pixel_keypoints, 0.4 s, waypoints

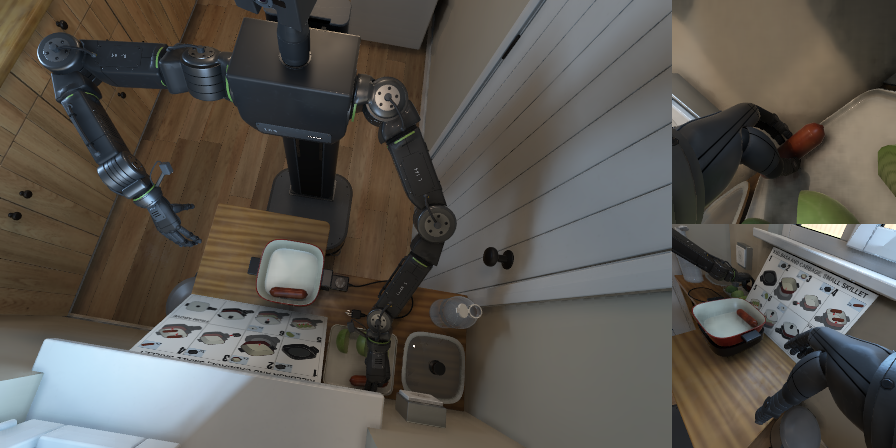R -375 -1 830, 35 17 92, 27 92 -27, 81, tips 13 -10 103, 18 89 104, 3 89 105, -10 90 102, -24 88 86. L 93 445 895, -8 73 68, 2 -68 74, 26, tips 13 -20 104, 20 -58 106, 5 -58 105, -8 -34 56, -18 -33 50. Base. Camera 1007, 6 -30 -95

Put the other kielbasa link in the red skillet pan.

R318486501355472500361525500t500500500m500500500l501499500 L538704499531724492532739507t502483495i498509498m499508497r500500497l501500498 B500500500
